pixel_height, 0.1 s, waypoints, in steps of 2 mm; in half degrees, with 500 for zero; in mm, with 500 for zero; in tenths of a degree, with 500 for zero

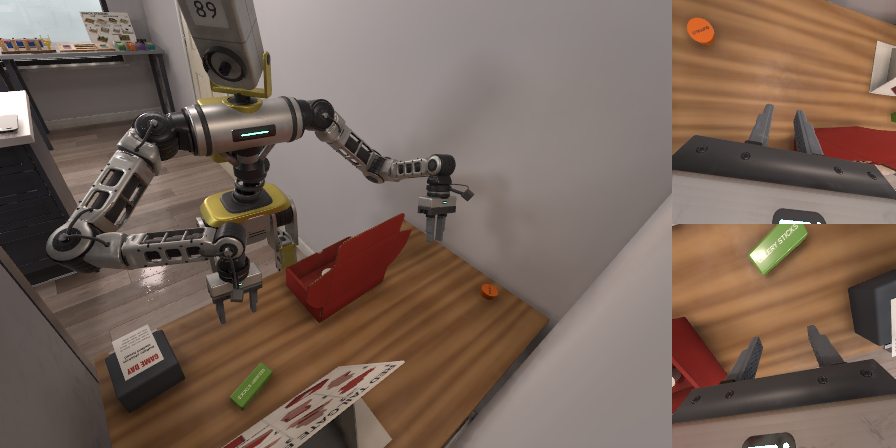R -184 646 462, -1 99 -11, -84 -7 -54, 64. L 338 568 699, 5 89 -45, -86 -19 -48, 30. Base. Camera 1567, 5 61 79, 100 -8 0

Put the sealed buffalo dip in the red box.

R237311461501500500500 L434236500500500500500 B515499446
